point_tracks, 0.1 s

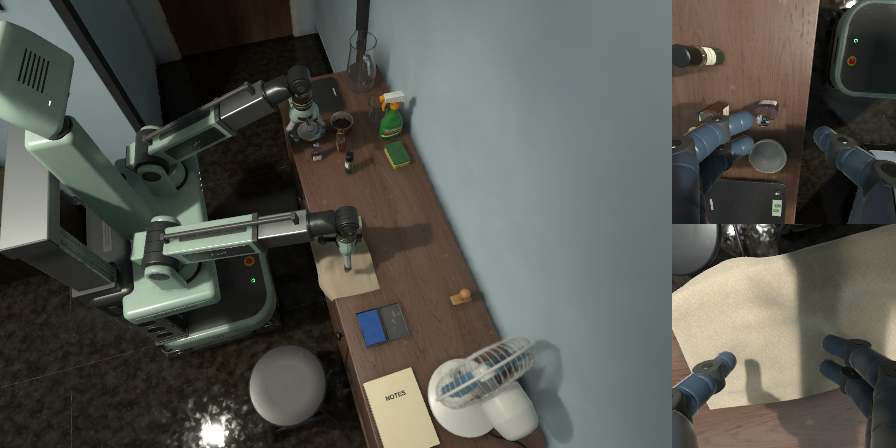R 30 96 1377, 0 44 90, -10 -89 44, 71, tips 0 -50 145, 12 39 147, -12 38 146. L -95 -293 1420, 3 44 90, -96 26 -10, 51, tips 0 34 146, 12 -33 146, -12 -33 146. Camera 2134, 0 -45 -89
0: (345.2, 237.7, 1.269)
1: (345.9, 266.6, 1.357)
2: (342.7, 240.3, 1.397)
3: (0.000, -0.050, 0.145)
4: (0.012, 0.039, 0.147)
5: (-0.012, 0.038, 0.146)
10: (302.7, 109.3, 1.313)
11: (295.7, 136.6, 1.417)
12: (316.5, 131.5, 1.424)
13: (0.000, 0.034, 0.146)
14: (0.012, -0.033, 0.146)
15: (-0.012, -0.033, 0.146)

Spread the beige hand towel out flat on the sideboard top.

0: (350.0, 239.9, 1.258)
1: (347.6, 266.9, 1.348)
2: (349.7, 244.0, 1.383)
3: (0.000, -0.040, 0.145)
4: (0.012, 0.034, 0.147)
5: (-0.012, 0.033, 0.146)
10: (303.2, 109.9, 1.313)
11: (296.1, 137.2, 1.417)
12: (316.9, 132.1, 1.424)
15: (-0.012, -0.034, 0.147)
